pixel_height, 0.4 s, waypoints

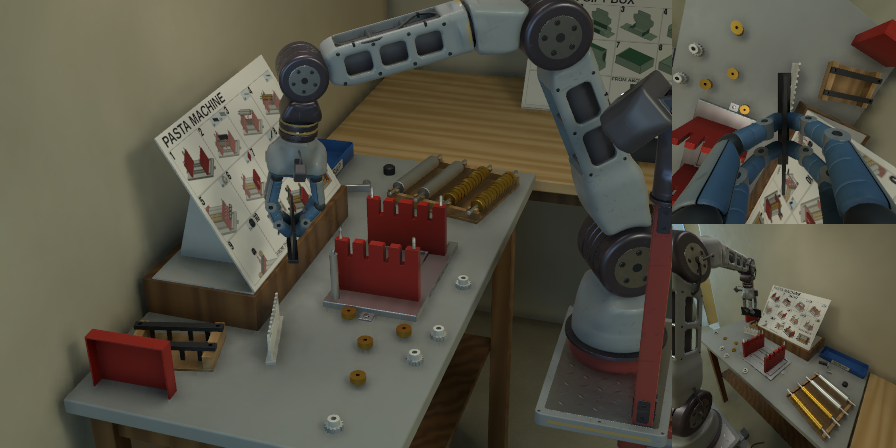R -104 771 1485, -12 99 -1, -99 -12 -11, 0, tips 18 -6 147, 18 8 147, -18 6 146, -18 -8 146. Base. Camera 976, -2 46 89, 100 5 0

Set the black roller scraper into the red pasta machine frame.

R348188203499535507500t500515493i500478488m500481490r500519490
